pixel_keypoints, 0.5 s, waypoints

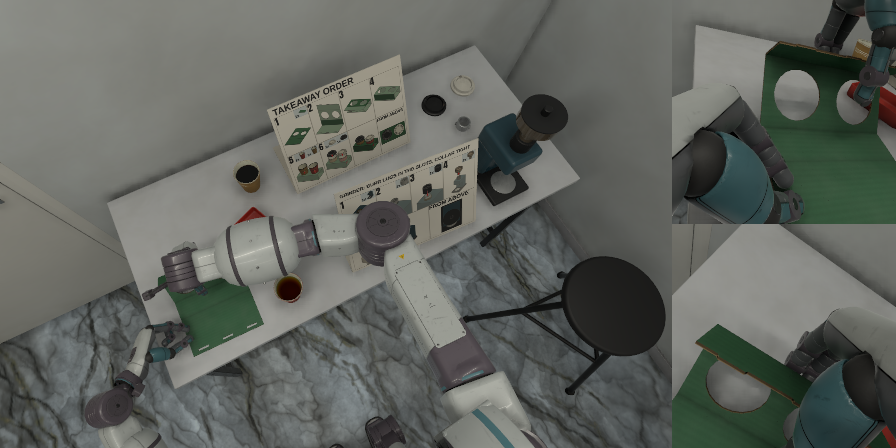R -381 144 1180, 9 54 83, -42 -74 53, 74, tips 21 11 154, 30 106 155, 6 105 154. L -423 309 1193, 67 -7 74, 43 85 -31, 0, tips 25 -43 153, 24 -72 155, 9 -54 93. Base. Camera 2030, 1 -35 -94

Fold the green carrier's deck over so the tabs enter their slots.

R350571477371621480363582477t500500500i501498500m500500500 L309681510352669510350659510t483499498i498499501m500500501 B500500500
